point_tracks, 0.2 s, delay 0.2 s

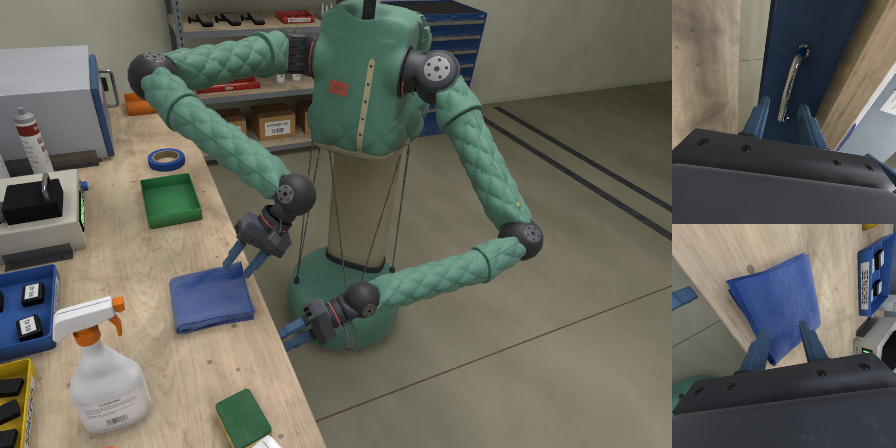R -212 94 981, -62 74 27, -73 -41 -54, 42. L -122 272 1048, -89 44 -16, -22 -70 -68, 40. Camera 913, 6 -80 -60
0: (269.1, 225.6, 0.949)
1: (249.2, 271.4, 0.998)
2: (224.9, 261.1, 0.965)
10: (328.2, 315.9, 1.067)
11: (278.2, 333.3, 1.028)
12: (286.0, 346.7, 1.069)

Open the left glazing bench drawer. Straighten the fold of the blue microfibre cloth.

0: (219.8, 228.3, 0.897)
1: (227.4, 274.3, 0.972)
2: (196.1, 274.9, 0.944)
10: (314.8, 322.9, 1.062)
11: (264.1, 340.8, 1.023)
12: (272.5, 354.0, 1.064)
